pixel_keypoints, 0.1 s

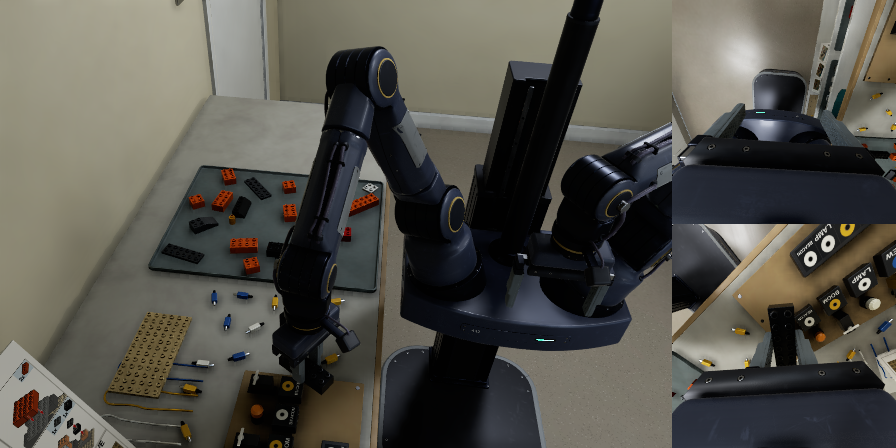R -49 241 938, -3 77 63, -63 48 -62, 31. L 335 123 878, -4 77 64, -99 -11 7, 110. Base. Camera 906, 4 -77 -64

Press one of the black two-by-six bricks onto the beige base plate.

R440631512447698500438707521 L734531500669608500753622500 B500500500
